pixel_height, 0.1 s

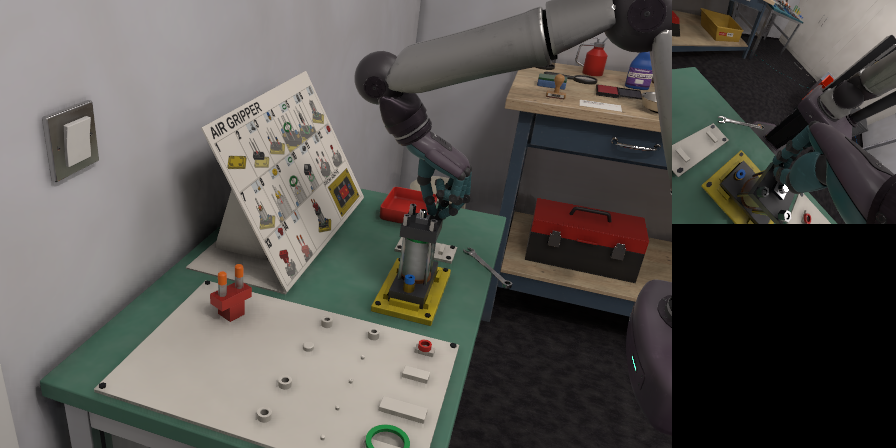R 193 439 932, 0 100 0, 100 0 -8, 1, tips 15 38 125, 24 53 126, 6 55 125, -10 40 65, -22 39 58. Base. Camera 588, 3 46 89, 100 -6 0

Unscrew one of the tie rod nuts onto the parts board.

R438207149500476500499t501511496i499496497m500495497r500500497l501500498 B500500500
